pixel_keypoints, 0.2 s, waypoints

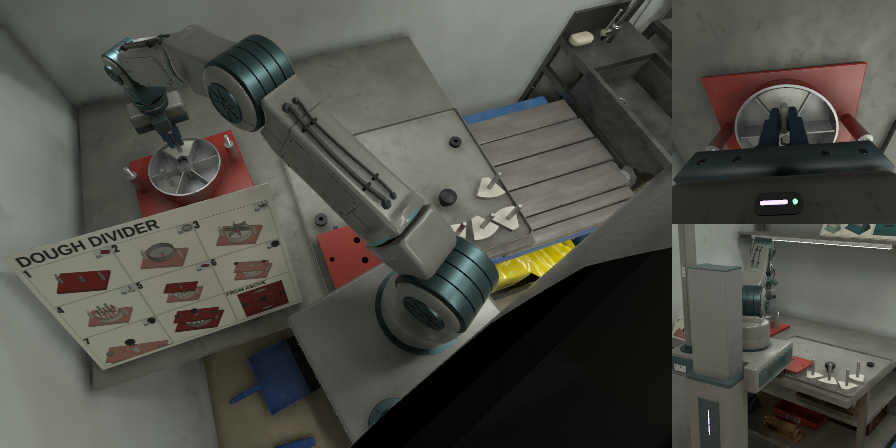R -386 -199 881, -2 44 90, 91 -36 19, 11. Base. Camera 809, 2 -43 -90

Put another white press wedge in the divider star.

R320325510337381510345377508 B500500500
